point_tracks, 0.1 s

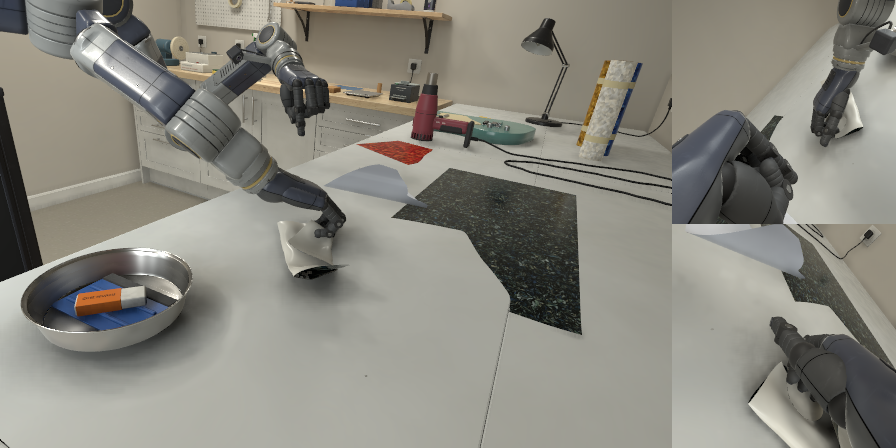R -51 29 641, 6 88 47, 90 -25 35, 0, tips 64 96 80, 22 66 97, 4 69 101, -11 65 98, -30 56 83. L -64 -179 766, 12 99 4, -45 2 89, 0, tips 21 -44 80, 18 -48 125, 6 -43 75, -10 -40 66, -22 -39 60. Camera 282, 9 -91 -41
0: (294.5, 169.7, 0.585)
1: (297.0, 242.8, 0.637)
2: (308.7, 239.4, 0.644)
3: (0.064, 0.096, 0.080)
4: (0.022, 0.066, 0.097)
5: (0.004, 0.069, 0.101)
6: (-0.011, 0.065, 0.098)
7: (-0.030, 0.056, 0.083)
10: (293.3, 64.9, 0.761)
11: (299.1, 129.9, 0.775)
12: (303.1, 127.5, 0.757)
13: (0.021, -0.044, 0.080)
14: (0.018, -0.048, 0.125)
15: (0.006, -0.043, 0.075)
16: (-0.010, -0.040, 0.066)
17: (-0.022, -0.039, 0.060)

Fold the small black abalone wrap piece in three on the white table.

0: (293.5, 177.7, 0.573)
1: (294.9, 251.5, 0.626)
2: (307.1, 248.5, 0.632)
4: (0.023, 0.065, 0.097)
5: (0.004, 0.071, 0.105)
6: (-0.014, 0.062, 0.096)
7: (-0.030, 0.056, 0.084)
10: (294.3, 65.8, 0.759)
11: (300.0, 131.0, 0.773)
12: (304.0, 128.6, 0.755)
14: (0.017, -0.048, 0.124)
